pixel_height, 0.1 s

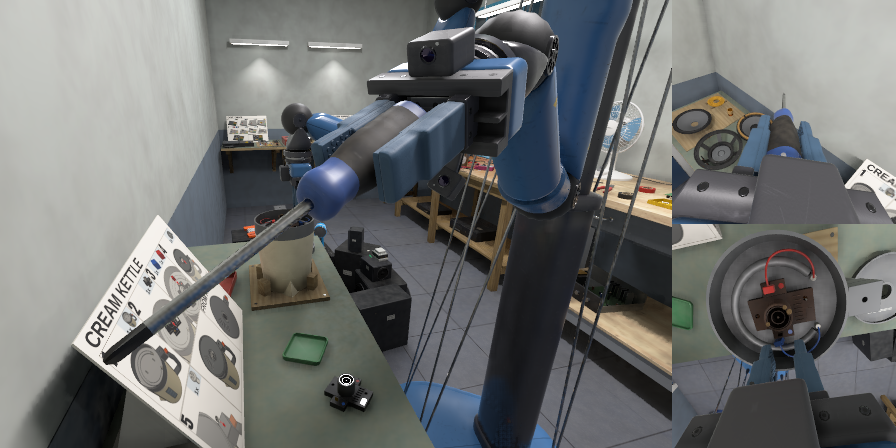R -92 283 878, 0 100 0, -26 0 97, 25. L 15 37 199, -63 31 -71, -75 0 67, 33. Base. Camera 507, 0 35 94, 100 -1 0

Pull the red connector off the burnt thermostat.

R292208224 L361163470500500500467 B500500500
